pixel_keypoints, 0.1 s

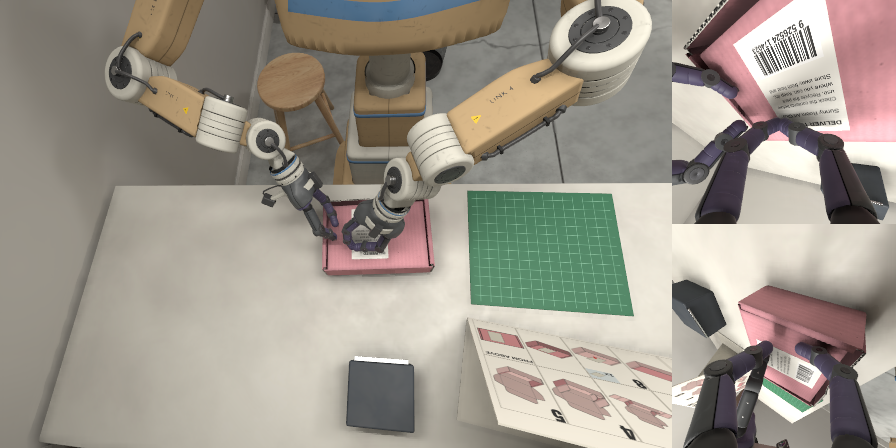R -7 8 734, 51 67 53, 9 -66 75, 25, tips 0 -21 146, 0 21 147. L 44 47 721, -31 49 82, 89 45 6, 0, tips 0 1 143, 0 -8 147. Base. Camera 1573, -15 -34 -93

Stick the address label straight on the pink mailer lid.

R464443504495518498497491510t500501500i500512503 L549497496528543496520537496t500474482i500544466 B500500500
